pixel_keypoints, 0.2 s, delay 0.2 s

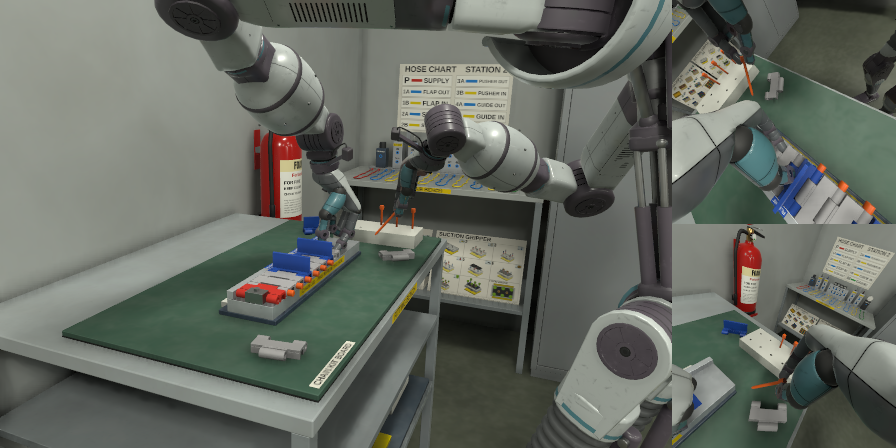R 157 -40 1296, -28 91 31, 6 -30 95, 0, tips 22 45 152, 24 72 154, 8 55 79. L -14 45 1191, -31 95 -4, -64 -24 -73, 15, tips 21 -33 153, 23 -83 155, 9 -54 90. Base. Camera 424, 2 -97 -25

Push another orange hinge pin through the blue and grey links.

R591421471566488472567485473t501507498i501493498m500500500 L511432495491505497499509493t500501500i500500500m500500500 B500500500
